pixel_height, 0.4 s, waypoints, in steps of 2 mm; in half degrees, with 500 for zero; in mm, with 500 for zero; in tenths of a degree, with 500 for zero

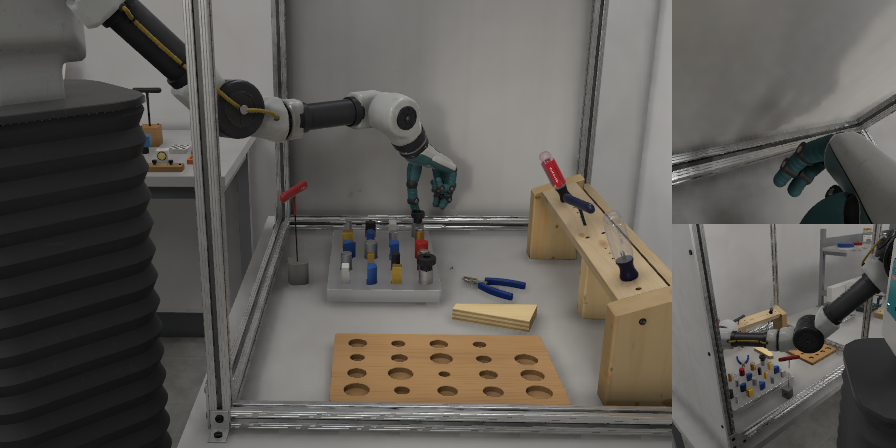R 179 457 1481, 0 100 0, 79 0 61, 46, tips 18 19 124, 24 79 125, 6 79 125, -10 40 66, -21 39 60. Base. Camera 1315, 0 32 95, 100 1 0

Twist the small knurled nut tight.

R434204429500500500503t495497499i500500500m500499500r500500500l501500500 B500500500
